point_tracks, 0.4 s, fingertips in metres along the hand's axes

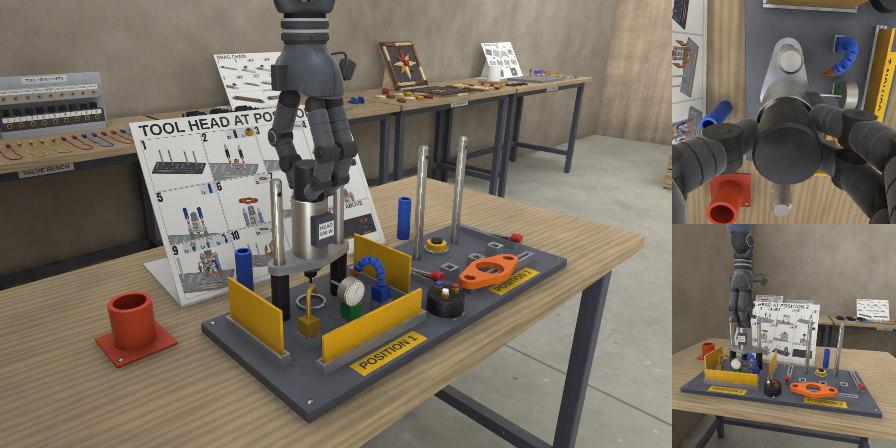R -39 -62 714, 0 93 36, 66 27 -70, 33, tips 0 -28 176, 15 28 178, -15 27 177. Base. Camera 1213, 0 -93 -36
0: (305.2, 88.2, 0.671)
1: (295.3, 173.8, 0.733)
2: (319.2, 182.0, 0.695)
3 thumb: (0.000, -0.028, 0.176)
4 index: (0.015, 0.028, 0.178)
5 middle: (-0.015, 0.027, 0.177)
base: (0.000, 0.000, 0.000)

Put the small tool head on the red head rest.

0: (304.9, 62.9, 0.660)
1: (298.1, 152.9, 0.717)
2: (315.5, 158.0, 0.690)
3 thumb: (0.000, -0.008, 0.169)
4 index: (0.015, 0.011, 0.173)
5 middle: (-0.015, 0.013, 0.174)
